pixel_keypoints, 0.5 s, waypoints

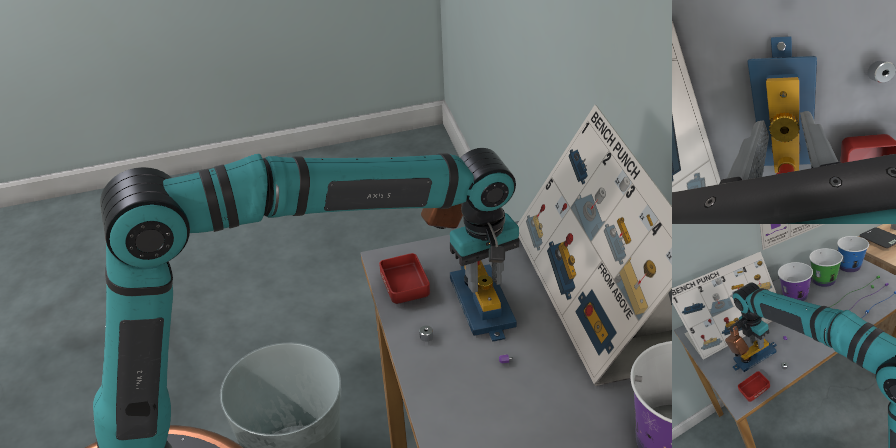R 266 100 1680, 11 77 63, -93 30 -21, 36. Camera 1228, -11 -77 -63

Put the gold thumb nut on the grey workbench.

R646505500658593486635572514
